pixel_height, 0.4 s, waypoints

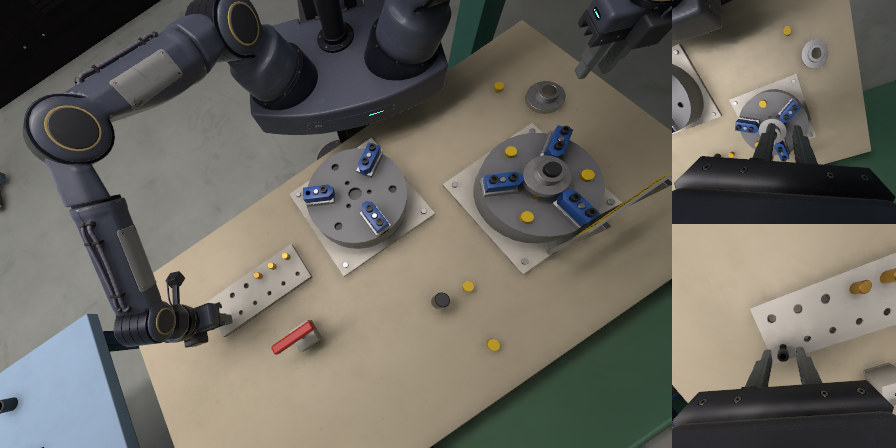R -414 708 -4, 2 100 0, 95 -2 31, 34. L 326 471 383, 0 100 0, 99 0 13, 24. Base. Camera 763, -18 94 29, 98 19 0

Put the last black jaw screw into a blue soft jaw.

R218321054500500500469 L595065292 B500500500
